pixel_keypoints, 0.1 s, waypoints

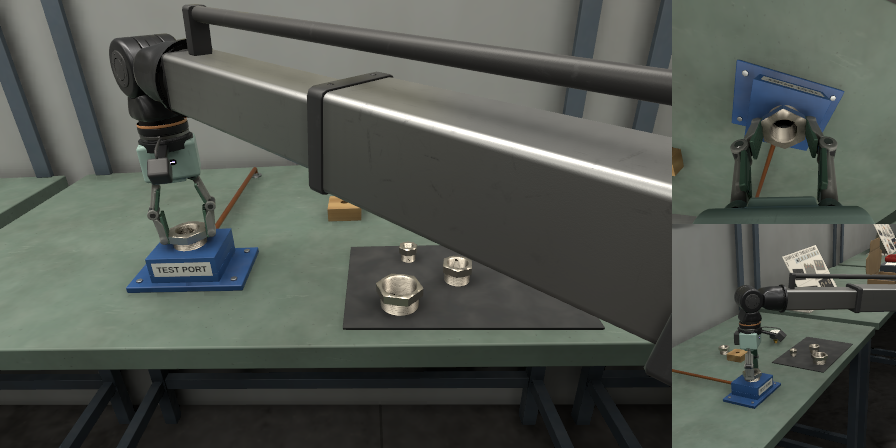R -217 8 656, 7 90 44, -96 17 -20, 52. Base. Camera 354, -6 -90 -44

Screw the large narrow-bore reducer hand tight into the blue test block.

R334390501373506490331511511 B500500500
